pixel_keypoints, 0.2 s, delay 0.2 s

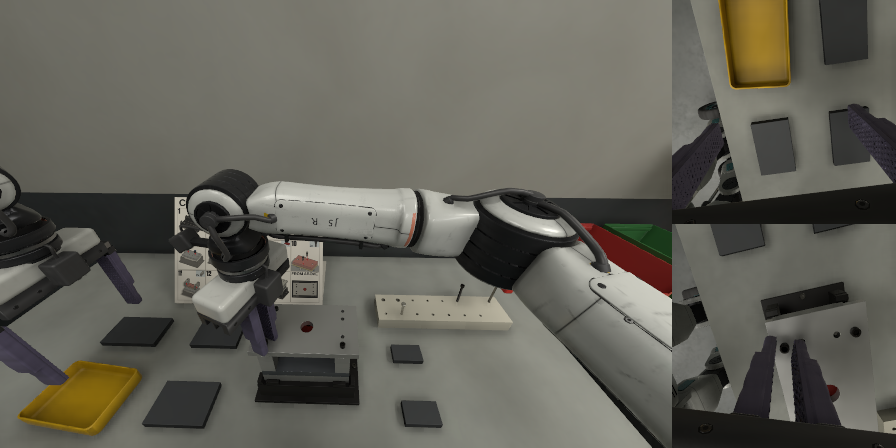R -121 197 382, 0 86 52, 38 -48 79, 17. L -397 179 375, 0 86 52, 3 -52 86, 128. Base. Camera 525, 0 -86 -51

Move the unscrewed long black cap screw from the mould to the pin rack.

R415596505418676527439665480 L217580500
